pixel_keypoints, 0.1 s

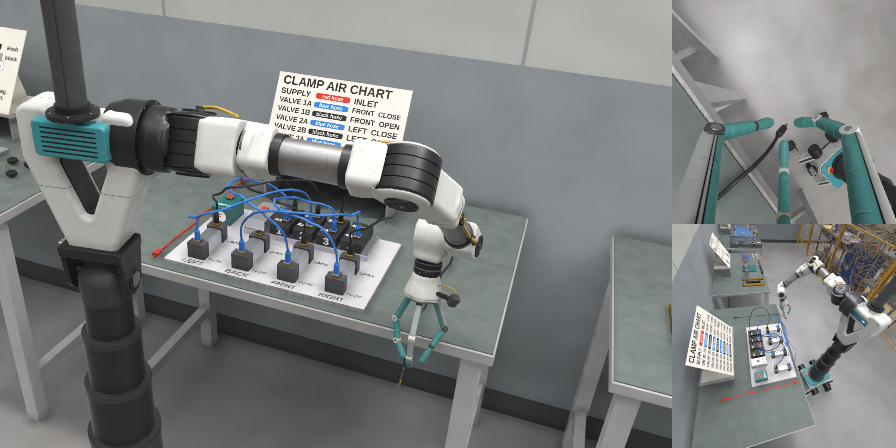R 170 301 1488, -13 96 25, -97 -7 -25, 36, tips 0 -24 200, 21 12 199, -21 12 199. Base. Camera 1803, 5 -87 -48

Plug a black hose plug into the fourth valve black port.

R583626499585700499564699500t500499500i499500500m500500500 B500500500
